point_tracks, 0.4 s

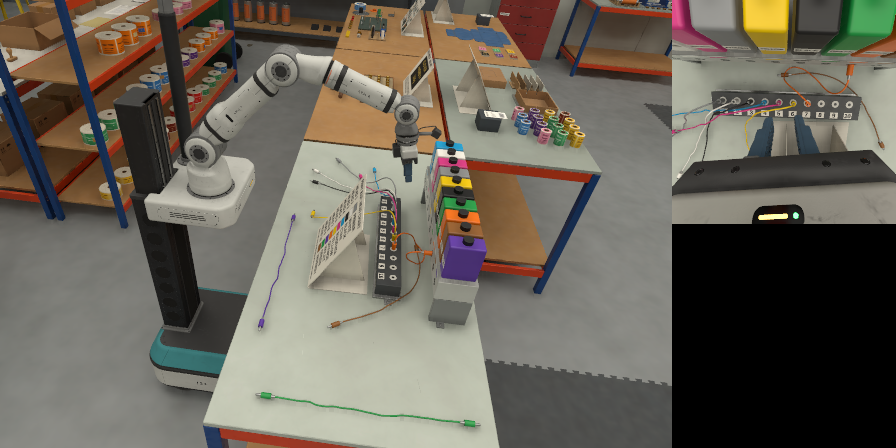R 229 -156 1442, 10 78 62, 1 62 -78, 27. Base. Camera 1066, 7 -78 -62
0: (406.4, 140.9, 1.368)
1: (405.7, 170.5, 1.461)
2: (407.7, 178.3, 1.424)
base: (0.000, 0.000, 0.000)

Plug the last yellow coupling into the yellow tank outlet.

0: (391.2, 126.5, 1.422)
1: (390.5, 155.9, 1.516)
2: (392.9, 163.1, 1.479)
